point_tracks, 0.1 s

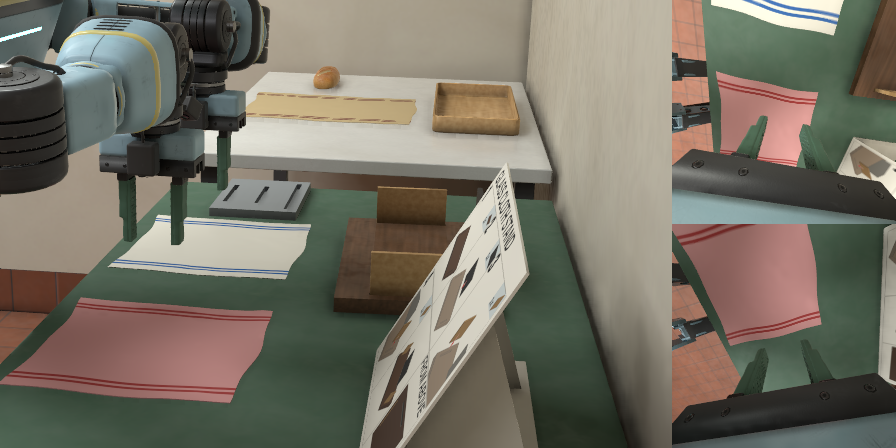R -213 9 1305, -3 96 28, 99 7 -14, 46. L -182 -61 1526, -2 96 28, 99 7 -15, 46. Base. Camera 579, 3 -96 -29
0: (151.2, 129.6, 1.271)
1: (125.4, 228.6, 1.309)
2: (180.1, 232.7, 1.300)
10: (200.5, 90.9, 1.492)
11: (224.8, 179.7, 1.521)
12: (178.1, 176.7, 1.531)
base: (0.000, 0.000, 0.000)

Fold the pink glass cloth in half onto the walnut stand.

0: (152.5, 130.0, 1.271)
1: (126.6, 229.0, 1.310)
2: (181.3, 233.2, 1.301)
10: (201.8, 91.5, 1.492)
11: (226.0, 180.3, 1.521)
12: (179.3, 177.3, 1.531)
base: (-0.036, -0.023, 0.041)
